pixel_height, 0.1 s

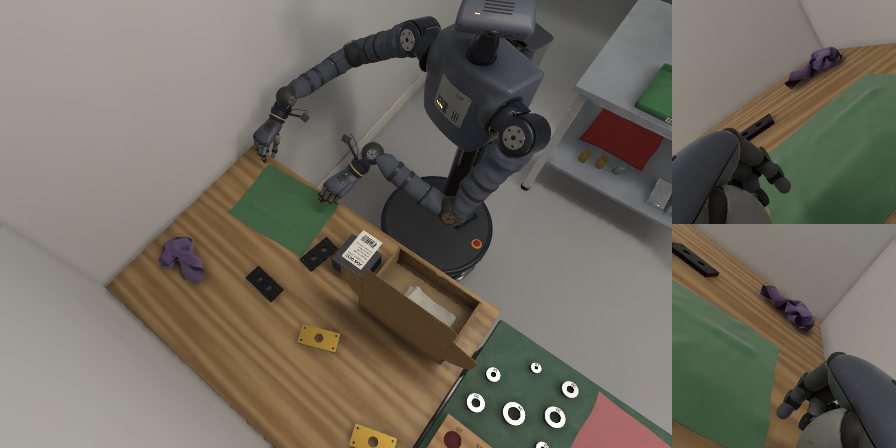R -306 1334 936, -15 94 -30, -58 -33 -75, 15, tips 15 26 124, 15 68 126, 6 44 74, -10 40 66, -22 39 59. L -94 1327 760, -36 92 -13, 71 36 60, 18, tips 15 -24 124, 16 -69 125, 7 -44 74, -10 -40 66, -22 -39 59. Base. Camera 1386, -4 89 44, 100 5 0

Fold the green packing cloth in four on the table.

R268154069506495497499t500499500i500500500m500500500r500500500l500500500 L326194076504501495501t500500500i500500500m500500500r500500499l500500500 B500500500
